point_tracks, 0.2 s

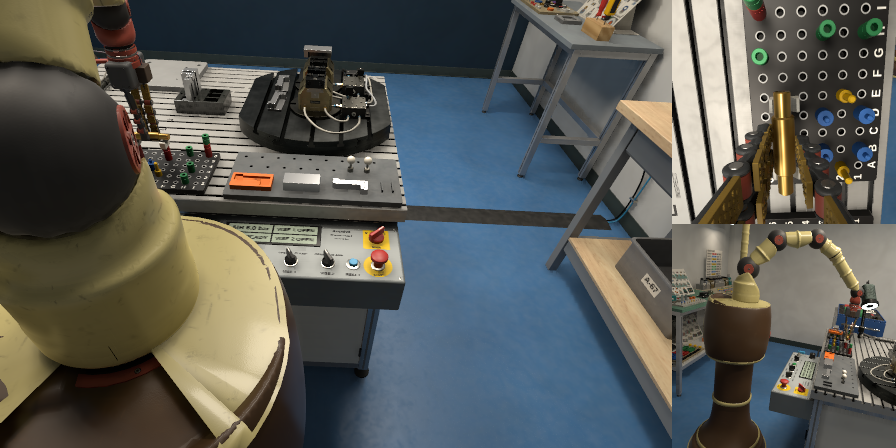R -482 -240 982, -4 74 67, -2 67 -74, 21. Base. Camera 1505, 4 -74 -67
0: (130.6, 82.0, 0.902)
1: (148.6, 124.6, 0.998)
2: (142.3, 132.5, 0.967)
base: (0.000, 0.000, 0.000)

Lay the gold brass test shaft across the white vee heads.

0: (131.0, 82.9, 0.903)
1: (147.4, 127.3, 0.991)
2: (144.3, 131.3, 0.976)
